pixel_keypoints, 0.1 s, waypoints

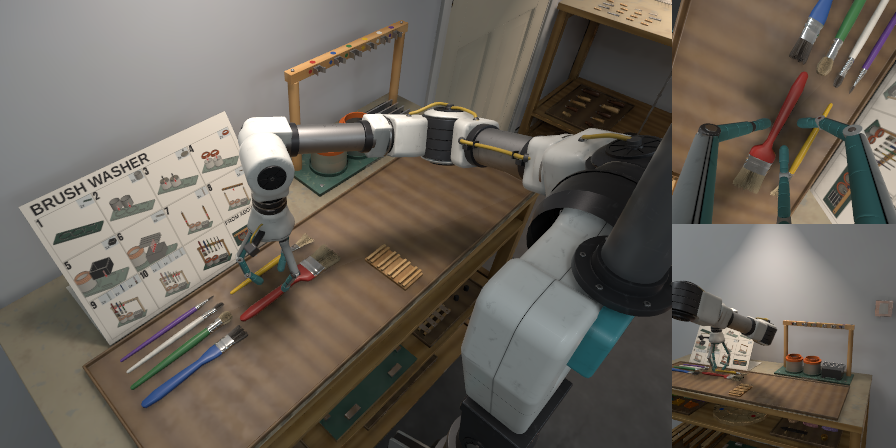R -123 109 1009, -4 71 71, -67 -55 51, 46, tips 0 -29 199, 26 15 200, -25 15 200. Base. Camera 851, 2 -70 -72

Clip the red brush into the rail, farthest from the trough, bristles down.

R436538516452610515429580516t500500500i500500500m500500500 B500500500
